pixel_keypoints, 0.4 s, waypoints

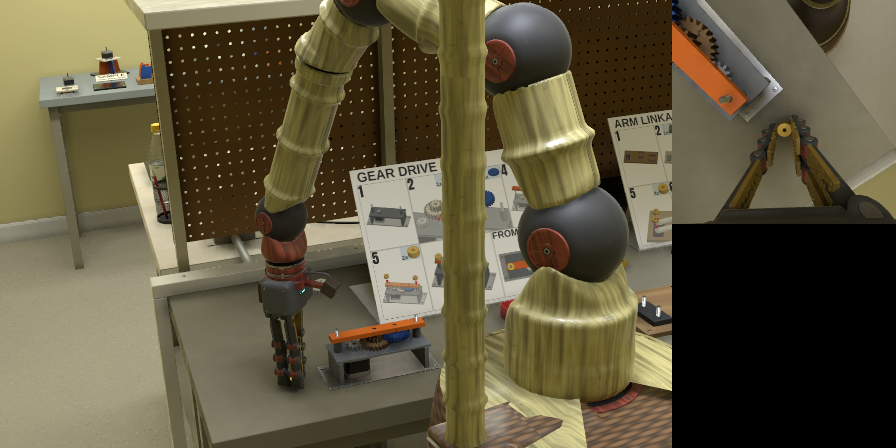R -69 247 1510, 6 94 35, -39 34 -86, 20. Base. Camera 783, -5 -93 -35

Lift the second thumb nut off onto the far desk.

R452621500465705505451729495 B500500500
